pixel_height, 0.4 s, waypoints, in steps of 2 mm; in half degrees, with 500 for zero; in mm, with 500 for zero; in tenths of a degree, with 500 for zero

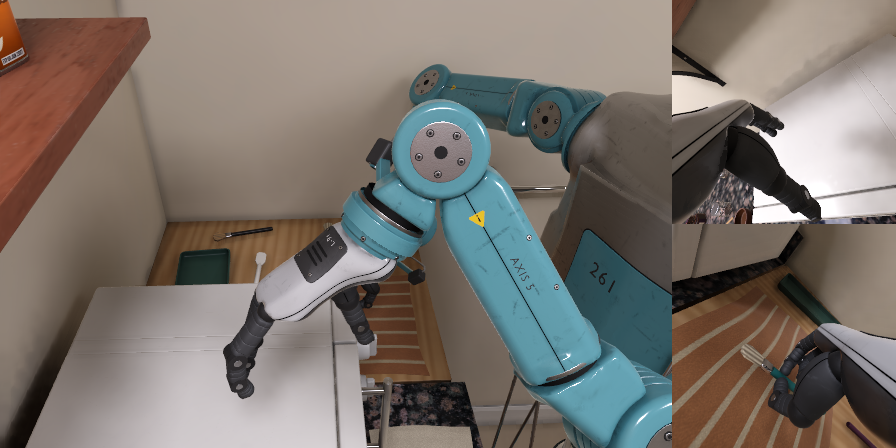R 29 766 742, 0 100 0, -100 0 -4, 0, tips 18 36 106, 19 55 108, 6 44 65. L -27 387 321, 0 100 0, 92 0 40, 96, tips 15 12 123, 21 -106 124, 4 -106 125. Base. Camera 1704, 0 60 80, 100 0 0

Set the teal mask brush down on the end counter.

R355325459500500500501t500504499i501496498m500500500 B500500500
